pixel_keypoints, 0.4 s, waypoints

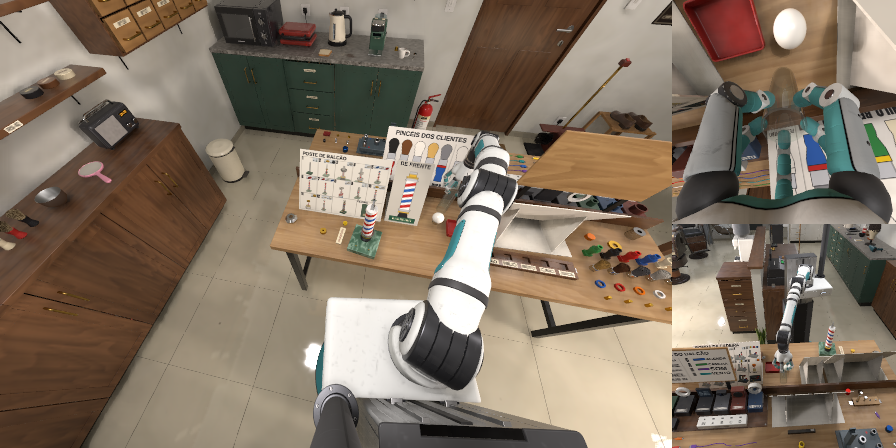R 543 -160 1028, 0 55 84, -18 -82 54, 45, tips 0 -31 145, 30 -9 145, 18 25 145, -18 25 145, -29 -10 145. Base. Camera 937, 0 -54 -84

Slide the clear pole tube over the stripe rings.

R630415491620451496615439488t500512495i483505493m490486493r511486492l517506492 B500500500
